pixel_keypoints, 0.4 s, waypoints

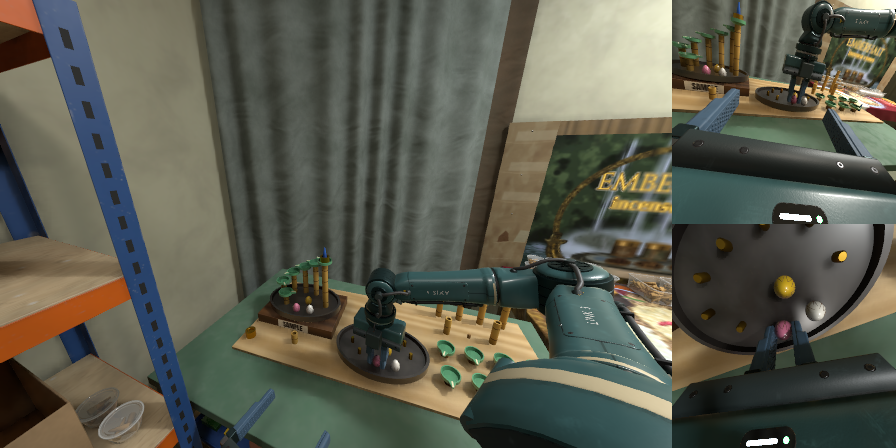R 100 332 548, 0 95 31, 87 14 -46, 21. L -70 320 368, 54 -33 78, 84 16 -51, 110. Base. Head -38 18. Camera 529, 0 -95 -31

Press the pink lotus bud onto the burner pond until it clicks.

R542641502534697497546706506
